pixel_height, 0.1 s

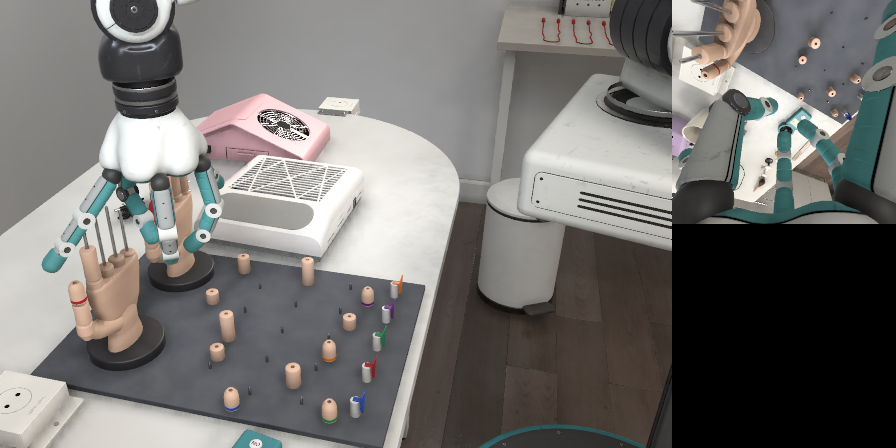R -185 385 639, 0 100 -1, 80 0 -60, 33, tips 0 -25 146, 113 -37 129, 15 20 147, -14 20 147, -113 -37 129. Camera 598, 0 50 87, 100 1 0

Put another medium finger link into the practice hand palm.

R206258190500517500499t500499500i499501501m500500499r500500500l500500499
